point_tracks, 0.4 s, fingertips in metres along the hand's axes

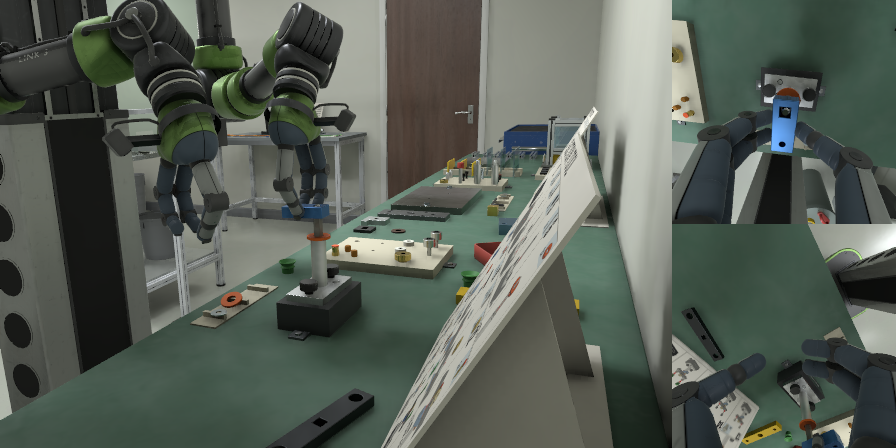R -161 16 626, 3 97 23, -61 -16 78, 35, tips 0 -27 130, 12 25 130, -12 25 131. L -45 -28 768, 9 95 28, -40 30 -87, 20, tips 0 19 144, 12 -18 146, -12 -18 146. Base. Camera 313, -3 -97 -23
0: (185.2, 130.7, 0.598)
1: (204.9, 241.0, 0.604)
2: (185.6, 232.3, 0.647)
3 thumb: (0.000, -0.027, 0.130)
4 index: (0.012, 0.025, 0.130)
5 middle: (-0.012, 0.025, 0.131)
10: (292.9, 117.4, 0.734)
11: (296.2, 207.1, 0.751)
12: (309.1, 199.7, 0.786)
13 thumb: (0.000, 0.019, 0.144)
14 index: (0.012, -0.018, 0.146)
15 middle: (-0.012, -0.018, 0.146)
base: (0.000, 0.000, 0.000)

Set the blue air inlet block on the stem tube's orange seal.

0: (185.2, 130.7, 0.598)
1: (204.8, 241.0, 0.604)
2: (185.5, 232.3, 0.647)
4 index: (0.012, 0.024, 0.130)
5 middle: (-0.012, 0.025, 0.130)
10: (293.3, 121.0, 0.736)
11: (299.0, 209.0, 0.759)
12: (307.0, 204.3, 0.780)
13 thumb: (0.000, -0.004, 0.134)
14 index: (0.012, 0.003, 0.137)
15 middle: (-0.012, 0.003, 0.138)
